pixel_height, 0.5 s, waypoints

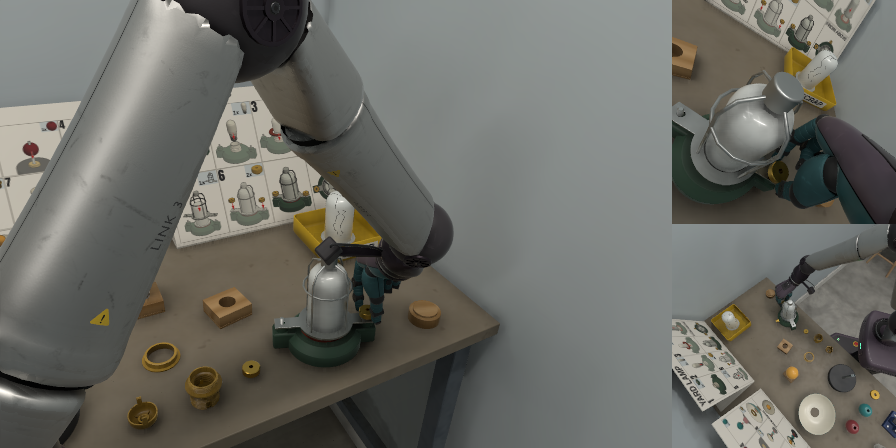R 79 500 602, 0 100 0, -18 0 98, 7, tips 5 30 125, 25 60 126, 7 44 70, -10 41 62, -21 40 57. Camera 558, 3 50 86, 100 -6 0

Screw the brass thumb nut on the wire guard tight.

R367308059500500500493t512501499i491499499m500500500r500500499l500500500
